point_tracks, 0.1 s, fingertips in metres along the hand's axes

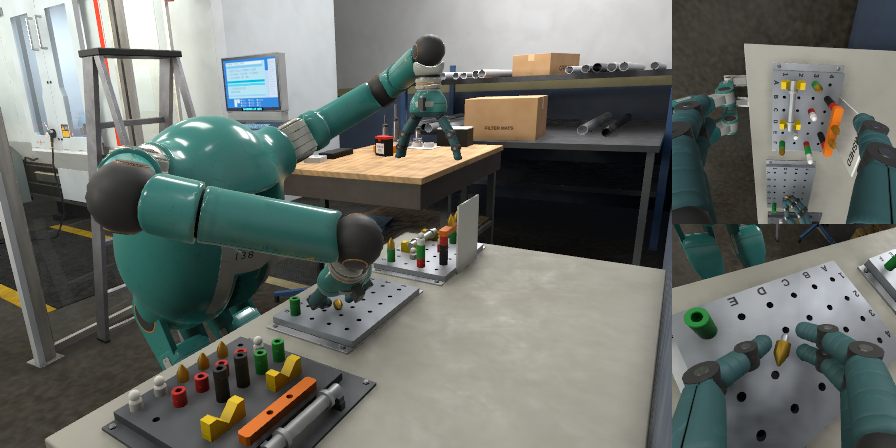R 2 127 845, -11 45 89, 86 -40 30, 22, tips 0 -20 145, 12 19 147, -12 19 146. L 224 -173 1174, 5 96 27, 81 12 -57, 126, tips 0 75 145, 12 -74 147, -12 -74 147. Base. Camera 390, -4 -96 -27
0: (344.6, 271.2, 0.739)
1: (325.7, 301.0, 0.839)
2: (346.3, 290.3, 0.852)
3 thumb: (0.000, -0.020, 0.145)
4 index: (0.012, 0.019, 0.147)
5 middle: (-0.012, 0.019, 0.146)
10: (427.3, 101.1, 1.141)
11: (455.8, 153.0, 1.132)
12: (400.3, 150.8, 1.215)
13 thumb: (0.000, 0.075, 0.145)
14 index: (0.012, -0.074, 0.147)
15 middle: (-0.012, -0.074, 0.147)
base: (0.000, 0.000, 0.000)

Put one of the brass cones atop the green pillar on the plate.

0: (344.7, 274.8, 0.740)
1: (325.9, 304.2, 0.841)
2: (346.5, 293.4, 0.853)
10: (427.3, 101.0, 1.141)
11: (455.7, 152.9, 1.132)
12: (400.3, 150.7, 1.215)
